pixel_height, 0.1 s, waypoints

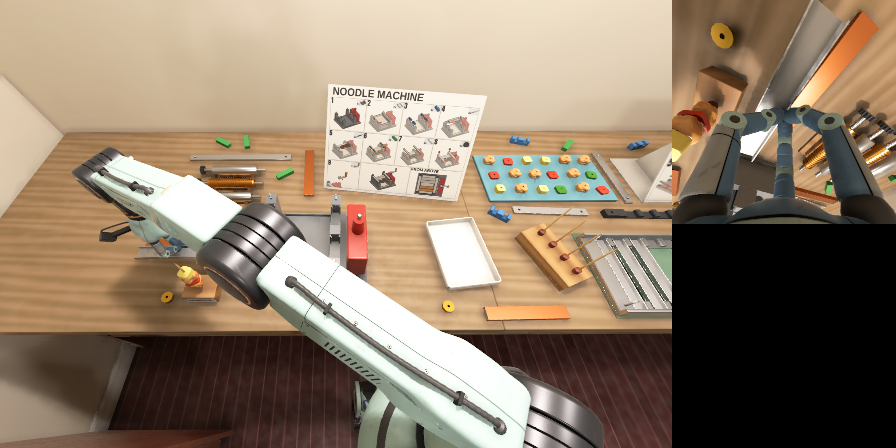R -394 614 331, 0 100 -1, -1 1 100, 0, tips 0 -8 143, 6 4 143, -4 4 143. Base. Head 0 57. Camera 696, 0 84 54, 100 0 0

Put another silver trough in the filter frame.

R166231145500500500536t500525482i469481468m531480468 B500500500 E502499
